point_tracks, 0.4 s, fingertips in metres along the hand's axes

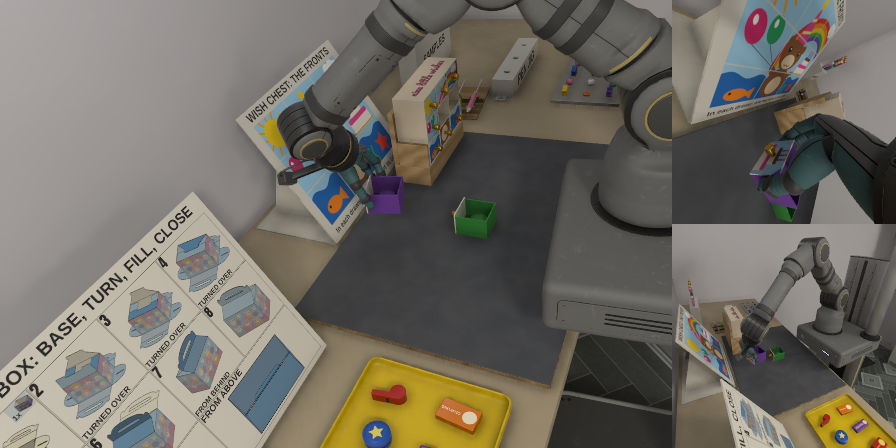R 62 -54 981, 49 73 48, 22 -64 74, 48, tips 13 6 105, 17 67 105, 3 67 105. Base. Camera 677, -19 -77 -61
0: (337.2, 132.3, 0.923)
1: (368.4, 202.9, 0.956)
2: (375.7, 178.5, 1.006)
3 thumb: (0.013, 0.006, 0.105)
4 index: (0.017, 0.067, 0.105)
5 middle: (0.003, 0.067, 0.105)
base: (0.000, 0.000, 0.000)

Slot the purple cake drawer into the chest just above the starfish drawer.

0: (327.6, 130.0, 0.911)
1: (366.6, 193.0, 0.958)
2: (361.4, 175.5, 1.000)
3 thumb: (0.012, 0.016, 0.105)
4 index: (0.017, 0.061, 0.104)
5 middle: (0.003, 0.063, 0.104)
